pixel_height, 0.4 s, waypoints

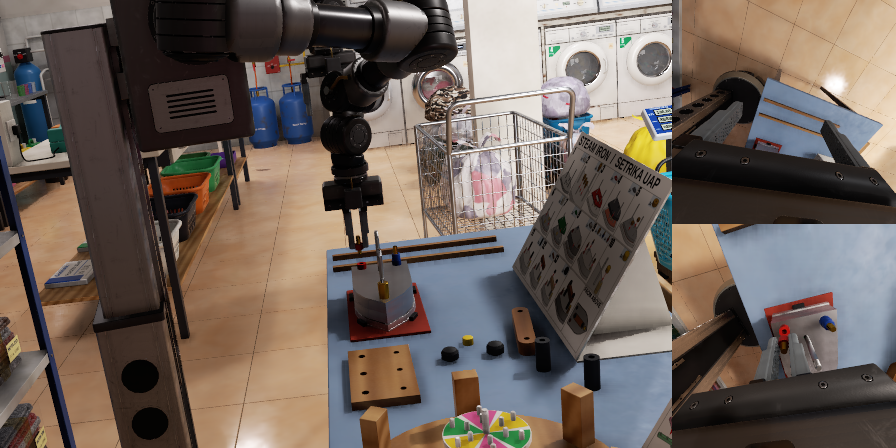R -13 467 1455, 0 100 0, 100 0 1, 15. L -32 254 1805, 0 100 0, 99 0 17, 110. Base. Camera 582, -3 28 96, 99 12 0

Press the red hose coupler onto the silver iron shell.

R358248100500500500495 L334106328 B500500500
